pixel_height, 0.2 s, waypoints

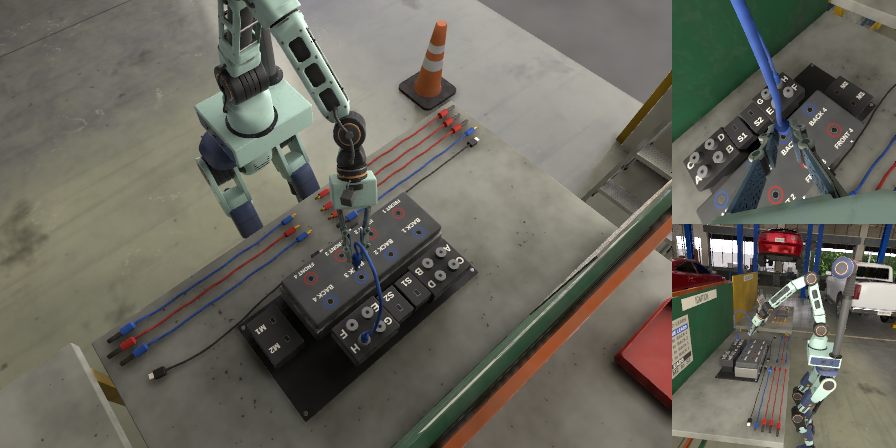R 37 915 450, 6 82 -56, -99 -2 -13, 20. Base. Camera 1161, -1 87 50, 100 1 0

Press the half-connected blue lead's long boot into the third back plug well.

R360254225499505499490 B500500500
